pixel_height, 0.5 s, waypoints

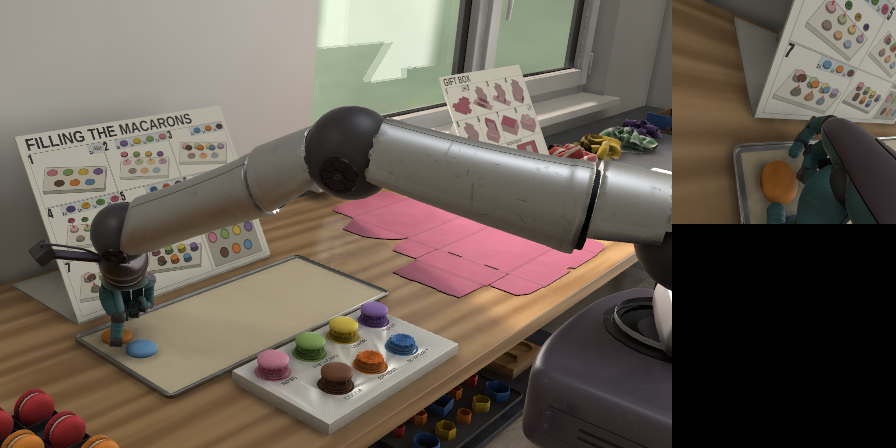R -285 589 1067, 0 100 0, -20 0 98, 32, tips 16 15 108, 16 79 109, 7 44 74, -10 40 66, -21 39 60. Camera 599, 2 34 94, 100 -7 0

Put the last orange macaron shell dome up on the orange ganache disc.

R116341000500501500499t500500500i499500500m500500500r500500500l500500500
